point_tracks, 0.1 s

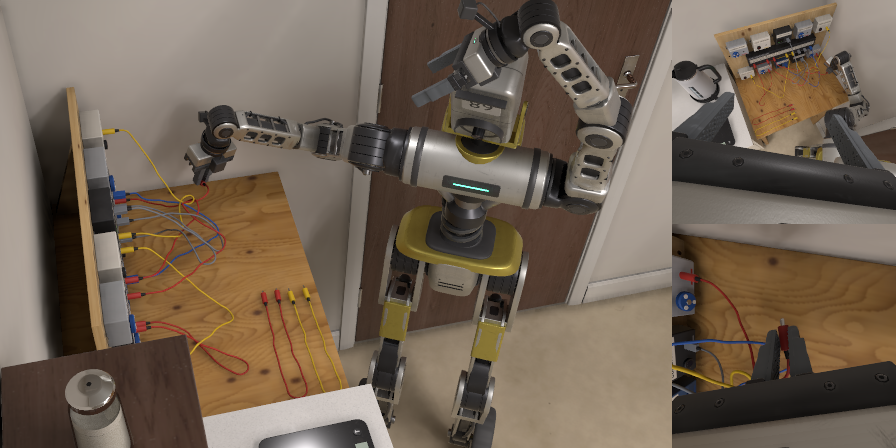R -329 -112 2224, -35 57 74, 75 -30 59, 11. L 154 -237 1519, -76 34 55, 29 -58 76, 110. Base. Camera 1646, 5 -70 -71
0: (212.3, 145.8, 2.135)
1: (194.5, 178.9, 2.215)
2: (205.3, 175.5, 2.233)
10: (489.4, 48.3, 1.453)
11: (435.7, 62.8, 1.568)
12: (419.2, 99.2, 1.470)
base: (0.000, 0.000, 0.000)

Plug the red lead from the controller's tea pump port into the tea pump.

0: (215.8, 140.2, 2.118)
1: (199.0, 173.3, 2.199)
2: (204.7, 169.8, 2.212)
10: (489.5, 48.2, 1.453)
11: (435.8, 62.8, 1.568)
12: (419.4, 99.0, 1.470)
